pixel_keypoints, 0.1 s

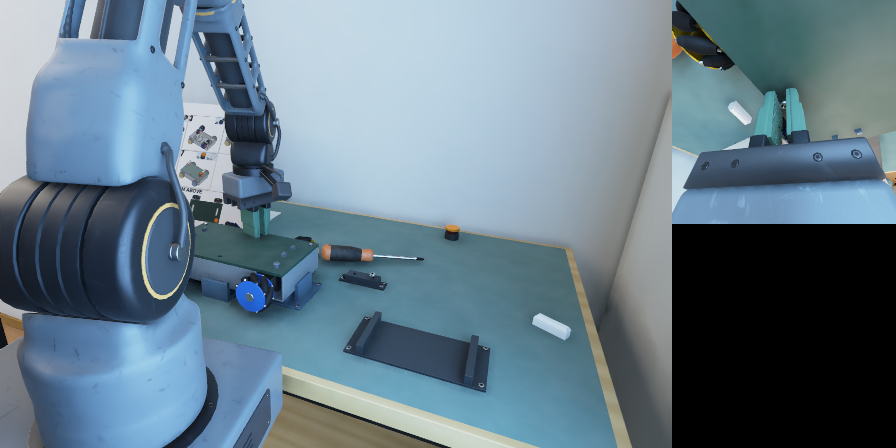R -145 6 761, -3 93 36, -68 24 -69, 9. Base. Camera 362, 3 -93 -35

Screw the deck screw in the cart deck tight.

R417407500429500507409509493 B500500500
